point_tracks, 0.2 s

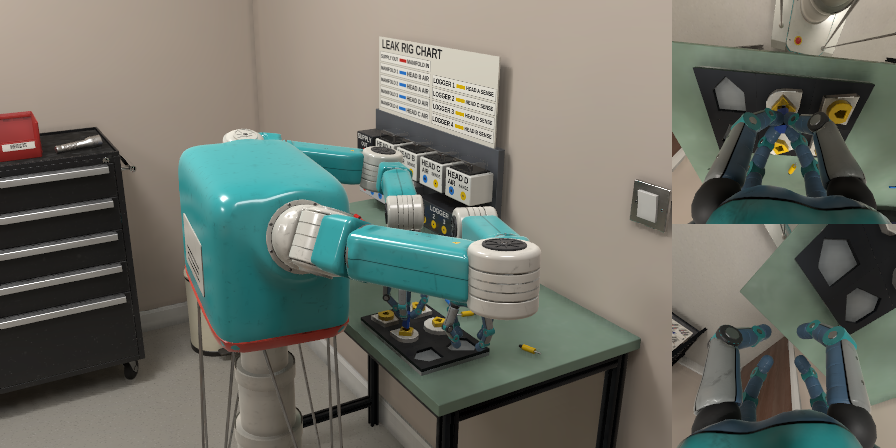R 240 205 1310, 2 94 34, 86 -19 47, 41, tips 0 -28 123, 28 0 123, 0 27 123, -27 0 123. L 140 179 1471, 4 94 34, -97 -4 23, 9, tips 0 8 122, 9 0 122, 0 -13 123, -9 0 122. Base. Camera 752, -2 -94 -35
0: (471.2, 275.9, 1.268)
1: (455.0, 341.4, 1.295)
2: (481.2, 332.3, 1.324)
3: (0.000, -0.028, 0.123)
4: (0.028, 0.000, 0.123)
5: (0.000, 0.027, 0.123)
6: (-0.027, 0.000, 0.123)
10: (403.9, 256.6, 1.430)
11: (397.4, 310.9, 1.474)
12: (411.4, 311.9, 1.468)
13: (0.000, 0.008, 0.122)
14: (0.009, 0.000, 0.122)
15: (0.000, -0.013, 0.123)
16: (-0.009, 0.000, 0.122)
base: (0.000, 0.000, 0.000)

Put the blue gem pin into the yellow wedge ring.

0: (471.1, 275.9, 1.268)
1: (454.9, 341.3, 1.295)
2: (481.1, 332.3, 1.324)
4: (0.028, 0.000, 0.124)
10: (403.0, 259.0, 1.434)
11: (399.2, 313.4, 1.476)
12: (409.0, 314.0, 1.472)
13: (0.000, -0.004, 0.115)
14: (-0.011, -0.004, 0.109)
15: (0.000, 0.013, 0.105)
16: (0.010, -0.004, 0.109)
